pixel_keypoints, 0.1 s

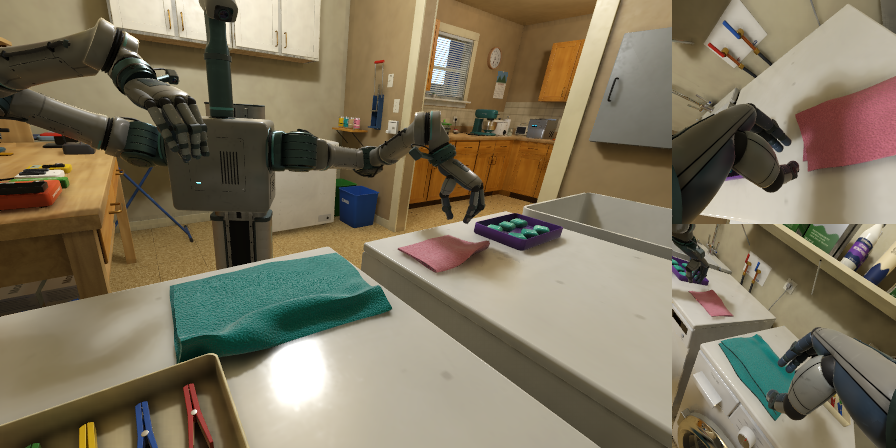R -247 -124 522, 23 93 29, 80 -1 -60, 36, tips 15 22 122, 21 73 123, 4 73 123, -13 74 120, -28 75 108. L 293 -19 724, 0 92 39, -82 -22 53, 23, tips 15 -29 122, 21 -67 123, 4 -67 123, -13 -66 120, -28 -69 108. Camera 284, 5 -93 -35

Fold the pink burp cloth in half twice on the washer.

R329280500349395503366387497t500499500i500500500m500500500l500499500 L634410484612480502640492462t500514500i500486500m500486500r500487500l500488498
